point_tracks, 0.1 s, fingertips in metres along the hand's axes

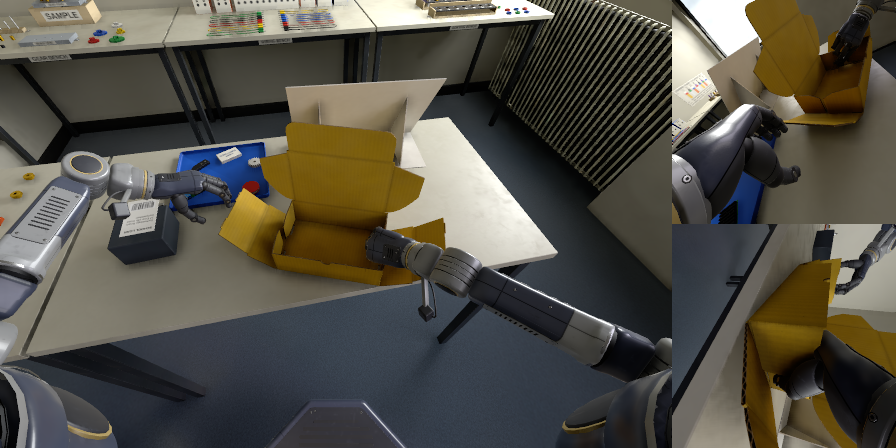R 110 50 704, 9 -19 98, -99 -9 7, 0, tips 16 36 124, 23 47 124, 6 47 125, -11 43 56, -22 42 51. L -291 -32 676, 32 54 78, -81 58 -8, 56, tips 15 -11 124, 21 -83 125, 4 -83 125, -12 -83 122, -27 -86 109. Base. Head 0 52. Camera 1462, 0 -62 -79
0: (383.4, 257.9, 0.587)
1: (383.5, 243.5, 0.703)
2: (375.4, 242.7, 0.705)
3 thumb: (0.016, 0.036, 0.124)
4 index: (0.023, 0.047, 0.124)
5 middle: (0.006, 0.047, 0.125)
6 ring: (-0.011, 0.043, 0.056)
7 little: (-0.022, 0.042, 0.051)
10: (174.9, 175.8, 0.582)
11: (199.4, 219.0, 0.673)
12: (226.4, 200.4, 0.679)
13 thumb: (0.015, -0.011, 0.124)
14 index: (0.021, -0.083, 0.125)
15 middle: (0.004, -0.083, 0.125)
16 ring: (-0.012, -0.083, 0.122)
17 little: (-0.027, -0.086, 0.109)
base: (0.000, 0.000, 0.000)
head: (0.002, 0.901)

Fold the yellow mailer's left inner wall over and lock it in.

0: (383.8, 258.8, 0.589)
1: (383.9, 243.7, 0.705)
2: (375.9, 243.0, 0.707)
3 thumb: (0.019, 0.069, 0.107)
4 index: (0.016, 0.025, 0.111)
5 middle: (0.004, 0.035, 0.117)
10: (175.7, 176.4, 0.584)
11: (199.9, 219.2, 0.675)
12: (227.0, 200.8, 0.680)
head: (0.004, 0.898)
